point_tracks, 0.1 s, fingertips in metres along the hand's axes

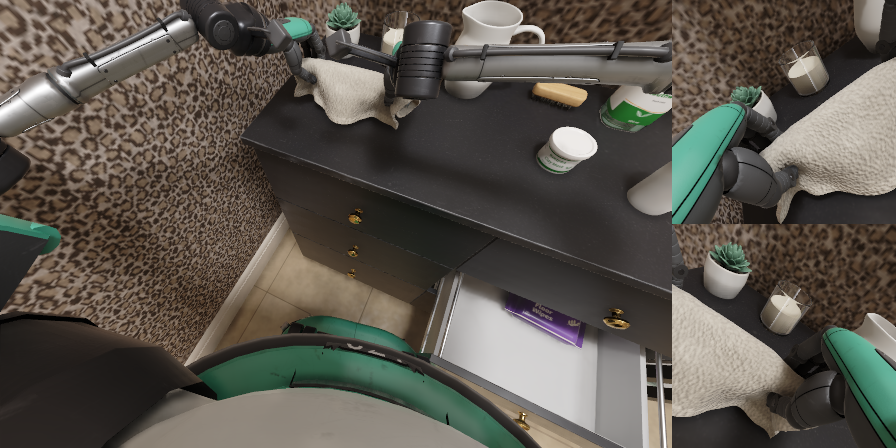R 106 -250 492, -3 16 99, 29 -94 16, 10, tips 17 35 125, 21 60 126, 4 60 125, -13 60 122, -28 57 109. L -45 -308 528, 31 29 91, -52 85 -9, 8, tips 16 -39 122, 21 -63 125, 4 -61 124, -12 -58 122, -27 -60 110. Base. Head 14 55. Camera 1249, -4 -44 -90
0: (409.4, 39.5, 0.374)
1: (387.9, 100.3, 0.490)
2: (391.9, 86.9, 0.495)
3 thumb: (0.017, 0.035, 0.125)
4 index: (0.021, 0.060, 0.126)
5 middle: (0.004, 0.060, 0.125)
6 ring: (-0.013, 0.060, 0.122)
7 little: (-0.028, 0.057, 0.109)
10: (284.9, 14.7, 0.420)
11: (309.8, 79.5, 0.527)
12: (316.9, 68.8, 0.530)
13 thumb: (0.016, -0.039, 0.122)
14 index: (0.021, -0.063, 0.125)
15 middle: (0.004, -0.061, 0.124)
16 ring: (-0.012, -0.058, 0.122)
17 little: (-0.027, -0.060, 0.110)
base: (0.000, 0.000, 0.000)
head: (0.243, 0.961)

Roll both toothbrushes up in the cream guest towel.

0: (409.5, 39.5, 0.374)
1: (388.6, 98.0, 0.491)
2: (391.3, 89.1, 0.494)
3 thumb: (0.017, 0.049, 0.120)
4 index: (0.021, 0.053, 0.123)
5 middle: (0.004, 0.056, 0.123)
6 ring: (-0.012, 0.056, 0.121)
10: (284.7, 14.5, 0.419)
11: (310.6, 78.1, 0.527)
12: (316.0, 70.2, 0.529)
13 thumb: (0.018, -0.059, 0.113)
14 index: (0.021, -0.049, 0.121)
15 middle: (0.004, -0.056, 0.122)
16 ring: (-0.012, -0.058, 0.121)
17 little: (-0.027, -0.059, 0.110)
head: (0.242, 0.959)
